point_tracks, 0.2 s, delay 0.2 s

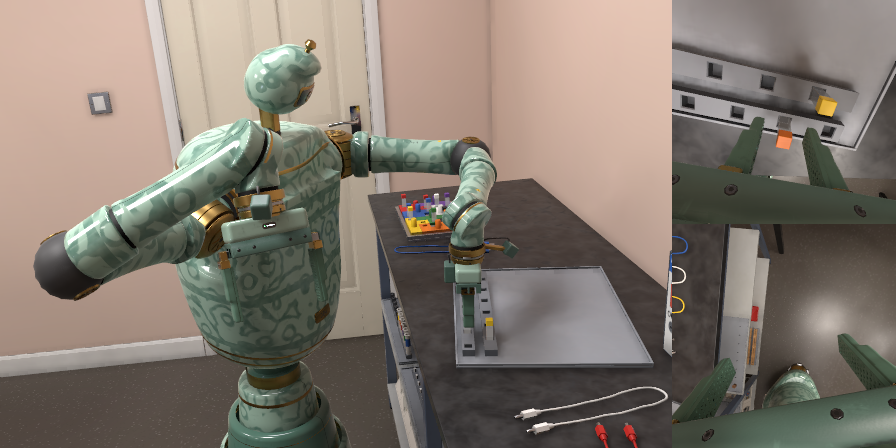R -76 107 937, 19 98 4, -92 20 -33, 110. L 264 182 1370, 8 94 33, -14 34 -93, 42. Base. Camera 702, -9 -94 -33
0: (262.0, 215.1, 0.932)
1: (323.7, 290.5, 0.958)
2: (233.0, 312.7, 0.916)
10: (466.4, 258.5, 1.330)
11: (468.0, 321.5, 1.341)
12: (466.8, 307.0, 1.399)
base: (0.000, 0.000, 0.000)

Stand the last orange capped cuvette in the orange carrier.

0: (262.0, 214.9, 0.932)
1: (323.6, 290.3, 0.959)
2: (233.0, 312.5, 0.916)
10: (466.4, 259.2, 1.332)
11: (467.5, 317.2, 1.362)
12: (467.2, 312.6, 1.380)
